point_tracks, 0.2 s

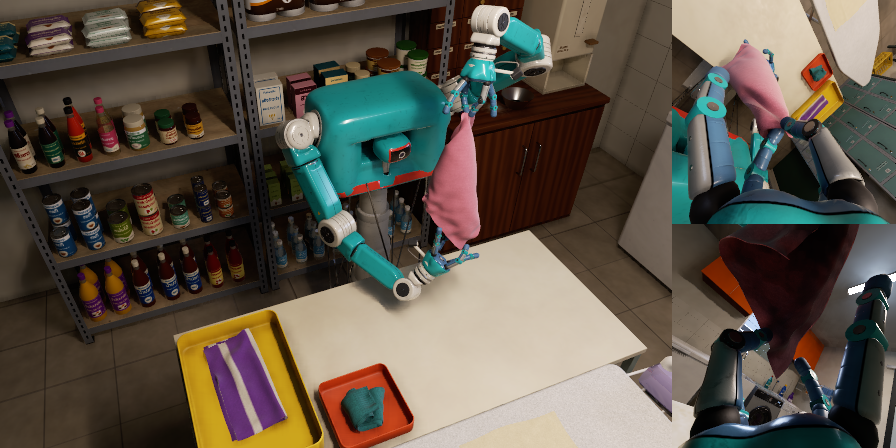R 352 49 1577, 67 -67 -33, 26 62 -74, 39, tips 0 -26 123, 93 0 112, 0 27 123, -92 0 112. L 332 -277 1382, -14 93 34, 45 36 -82, 0, tips 0 4 123, 76 0 122, 0 -9 122, -75 0 122. Base. Camera 1307, -2 -76 -64
0: (429.0, 267.7, 1.617)
1: (455.5, 233.8, 1.599)
2: (464.3, 247.2, 1.555)
3: (0.000, -0.026, 0.123)
4: (0.093, 0.000, 0.112)
5: (0.000, 0.027, 0.123)
6: (-0.092, 0.000, 0.112)
10: (480.3, 61.0, 1.341)
11: (472.1, 111.8, 1.373)
12: (466.8, 110.2, 1.390)
13: (0.000, 0.004, 0.123)
14: (0.076, 0.000, 0.122)
15: (0.000, -0.009, 0.122)
16: (-0.075, 0.000, 0.122)
base: (0.000, 0.000, 0.000)

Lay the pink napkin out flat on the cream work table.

0: (428.5, 268.1, 1.617)
1: (455.8, 235.4, 1.596)
2: (463.1, 246.7, 1.560)
3: (0.000, -0.020, 0.123)
4: (0.096, 0.000, 0.109)
5: (0.000, 0.022, 0.123)
6: (-0.096, 0.000, 0.108)
10: (480.2, 60.9, 1.341)
11: (472.0, 111.7, 1.373)
12: (466.8, 110.1, 1.390)
13: (0.000, -0.004, 0.118)
14: (0.076, 0.000, 0.121)
15: (0.000, 0.002, 0.117)
16: (-0.076, 0.000, 0.122)
